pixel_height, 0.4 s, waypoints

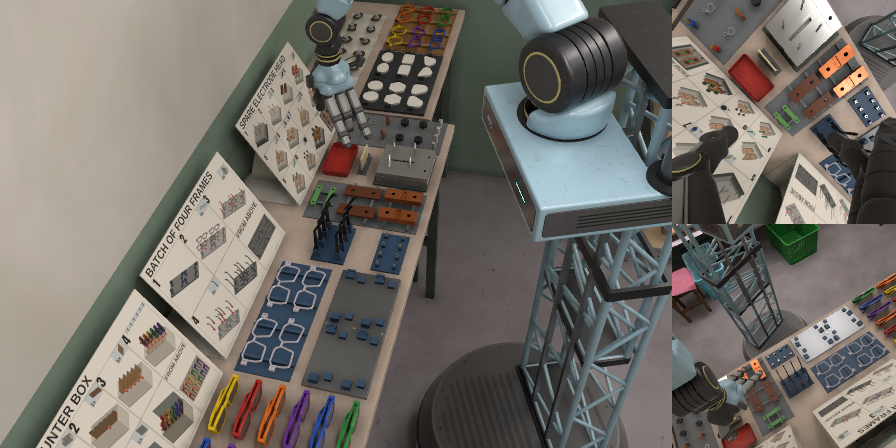R -83 1133 1526, 0 100 1, 49 1 -87, 121, tips 0 -74 176, 30 122 159, 0 70 178, -30 122 159. Camera 1390, -5 71 71, 100 7 0

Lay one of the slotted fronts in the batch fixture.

R317144244500471499481t500511500i500503497m500489500r500503497
